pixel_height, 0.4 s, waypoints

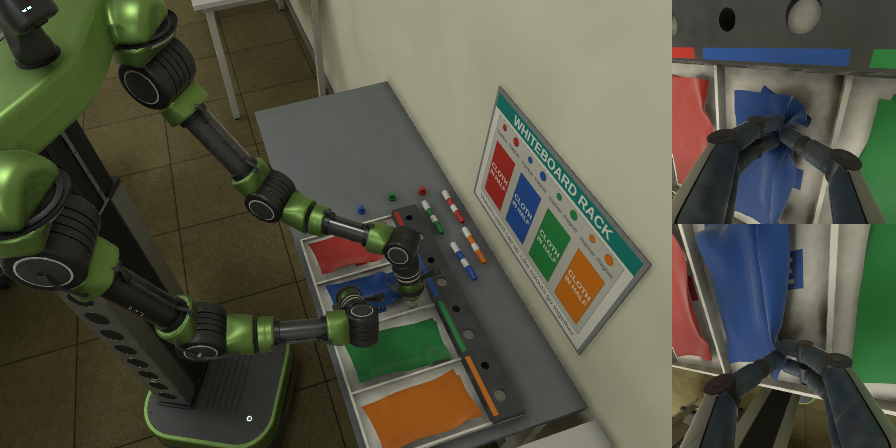R -32 1193 645, -7 94 33, 28 34 -90, 0, tips 0 -8 142, 12 2 144, -12 4 144. L 123 1193 700, 0 94 35, 28 34 -90, 0, tips 0 4 140, 12 -9 145, -12 -11 145. Base. Camera 1227, -4 78 62, 100 6 0

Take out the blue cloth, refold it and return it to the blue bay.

R349313029t500518489i500483491m500486493 L406292030t500485492i500517492m500516492 B500500500
